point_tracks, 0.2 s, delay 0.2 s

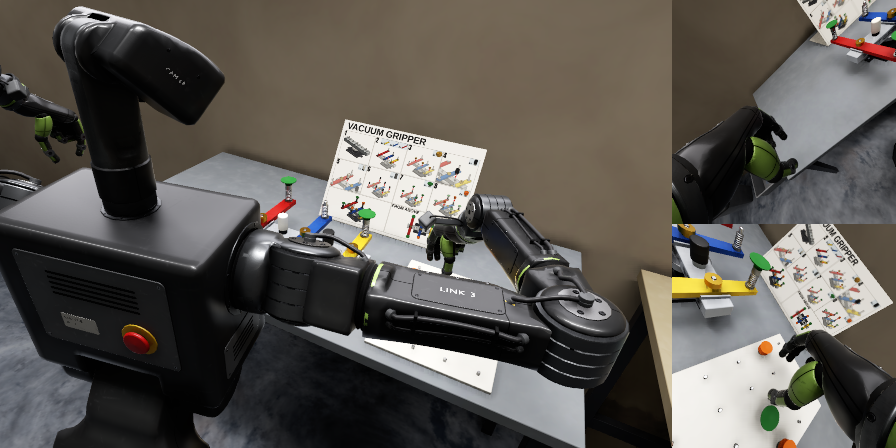R 225 89 914, -7 84 53, -11 -54 84, 54, tips 15 12 125, 23 81 125, 6 81 125, -10 40 66, -21 39 60. L -590 -154 918, -6 85 53, -56 41 -72, 20, tips 15 -22 124, 15 -71 125, 7 -44 74, -10 -40 66, -21 -39 60. Base. Camera 660, 6 -85 -53
0: (449.8, 217.3, 0.850)
1: (443.6, 274.8, 0.883)
2: (432.8, 253.8, 0.945)
3: (0.015, 0.012, 0.125)
4: (0.023, 0.081, 0.125)
5: (0.006, 0.081, 0.125)
6: (-0.010, 0.040, 0.066)
7: (-0.021, 0.039, 0.060)
10: (49.8, 97.8, 0.855)
11: (56.6, 155.4, 0.904)
12: (75.4, 150.1, 0.933)
13: (0.015, -0.022, 0.124)
14: (0.015, -0.071, 0.125)
15: (0.007, -0.044, 0.074)
16: (-0.010, -0.040, 0.066)
17: (-0.021, -0.039, 0.060)
base: (0.000, 0.000, 0.000)

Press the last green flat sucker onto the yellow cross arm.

0: (475.9, 248.4, 0.838)
1: (466.0, 305.8, 0.869)
2: (459.0, 282.2, 0.933)
3: (0.015, 0.012, 0.124)
4: (0.023, 0.082, 0.125)
5: (0.006, 0.082, 0.125)
6: (-0.010, 0.040, 0.065)
13: (0.014, -0.022, 0.124)
14: (0.015, -0.072, 0.125)
15: (0.007, -0.043, 0.074)
17: (-0.021, -0.040, 0.060)
